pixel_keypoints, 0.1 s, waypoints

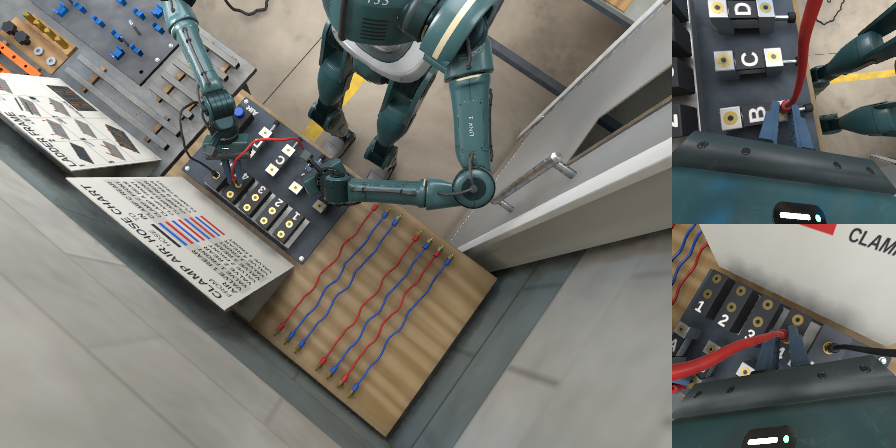R -268 -121 1150, 3 76 65, -100 4 0, 14. L -63 -156 1194, -33 -36 88, 85 -52 10, 14. Base. Camera 1208, 0 -19 -98

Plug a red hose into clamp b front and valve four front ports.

R390371500402430500394431500 L489431501479411500473417501 B500500500
